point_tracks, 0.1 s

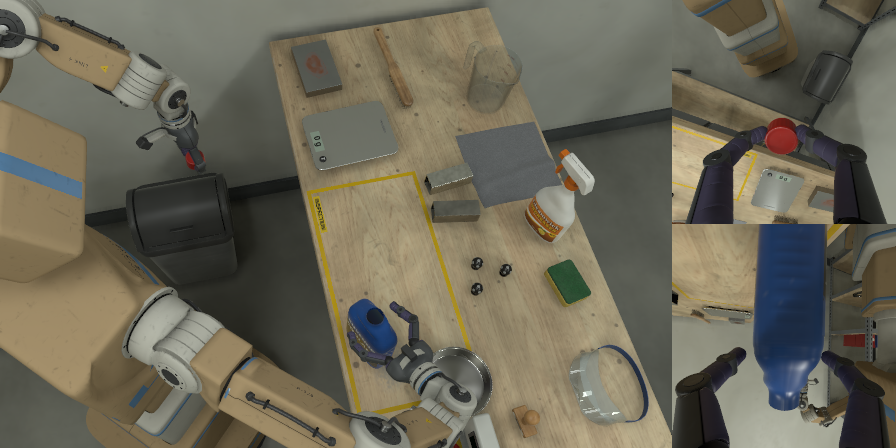R 77 196 1248, -54 -53 65, -81 52 -26, 88, tips 0 -53 146, 0 52 147. L -306 -139 1324, -2 43 90, -61 -72 33, 29, tips 0 20 145, 0 -26 146. Camera 1374, 2 -43 -90
0: (411.1, 362.3, 1.170)
1: (394.9, 306.6, 1.262)
2: (351.5, 337.1, 1.234)
3: (0.000, -0.053, 0.146)
4: (0.000, 0.052, 0.147)
10: (178.1, 124.7, 1.215)
11: (183.8, 149.1, 1.332)
12: (196.3, 165.1, 1.316)
13: (0.000, 0.020, 0.145)
14: (0.000, -0.026, 0.146)

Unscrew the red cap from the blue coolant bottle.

0: (413.7, 360.8, 1.137)
1: (396.5, 301.9, 1.224)
2: (351.7, 333.1, 1.196)
10: (178.0, 124.7, 1.215)
11: (185.7, 151.5, 1.330)
12: (194.4, 162.7, 1.318)
13: (0.000, -0.011, 0.127)
14: (0.000, 0.024, 0.115)
